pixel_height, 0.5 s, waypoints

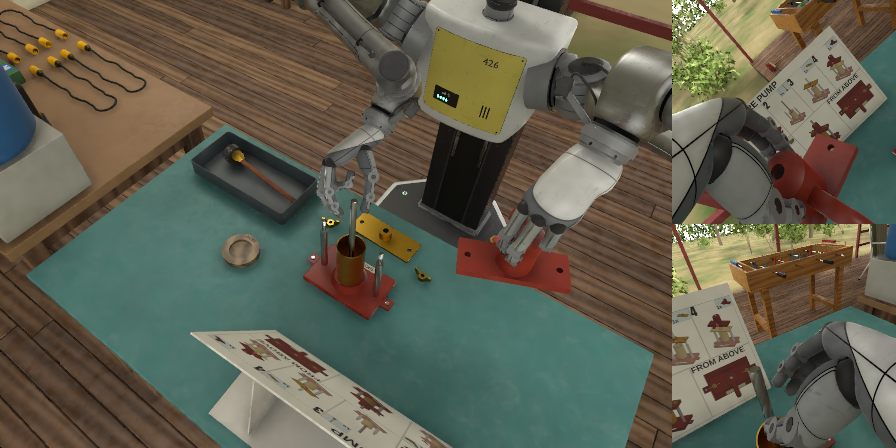R 34 652 544, 10 75 -65, -99 0 -15, 31, tips 15 27 134, 26 74 135, 7 75 135, -11 43 71. L 266 523 382, 0 100 0, 72 0 69, 43, tips 14 -21 134, 26 -80 136, 7 -80 136, -11 -47 60. Base. Camera 878, 1 79 61, 100 -1 0

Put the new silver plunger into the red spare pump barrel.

R358169249500500500518t499491500i500509500m500509500r500500500 L524235360500500500485t506464488i497519496m500516495r500501500 B500500500
